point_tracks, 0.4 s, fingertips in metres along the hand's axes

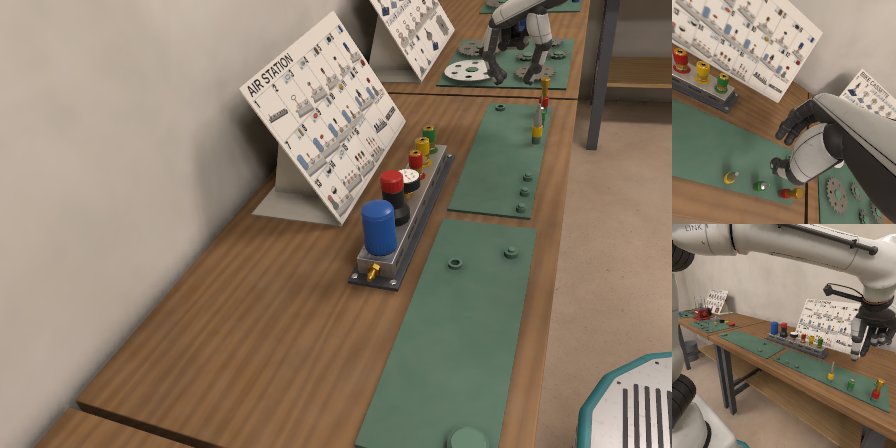R 370 -310 1160, 12 81 58, -86 -21 47, 36, tips 21 37 176, 34 95 178, 9 95 178, -14 57 94, -31 55 84. Base. Camera 598, -13 -80 -58
0: (517.2, 14.6, 1.090)
1: (527.0, 74.8, 1.146)
2: (499.8, 72.5, 1.173)
3 thumb: (0.021, 0.037, 0.176)
4 index: (0.034, 0.095, 0.178)
5 middle: (0.009, 0.095, 0.178)
6 ring: (-0.014, 0.057, 0.094)
7 little: (-0.031, 0.055, 0.084)
base: (0.000, 0.000, 0.000)

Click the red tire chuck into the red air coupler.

0: (547.6, 1.9, 1.120)
1: (556.6, 60.4, 1.179)
2: (528.8, 60.0, 1.200)
6 ring: (-0.014, 0.057, 0.093)
7 little: (-0.030, 0.055, 0.083)
